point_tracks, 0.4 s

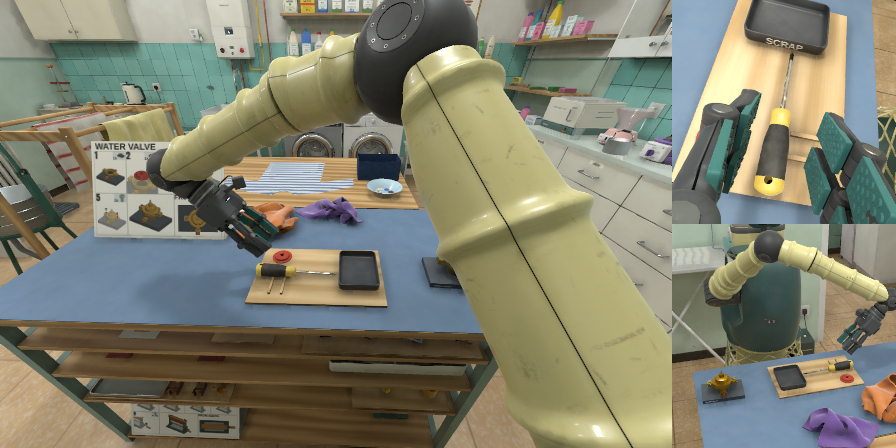R -172 36 590, 68 63 38, -9 58 -81, 47. Camera 474, 0 -84 -55
0: (219.0, 205.1, 0.544)
1: (266.8, 229.6, 0.617)
2: (257.6, 247.5, 0.563)

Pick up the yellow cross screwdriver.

0: (214.3, 209.2, 0.549)
1: (262.8, 232.6, 0.621)
2: (254.5, 249.6, 0.565)
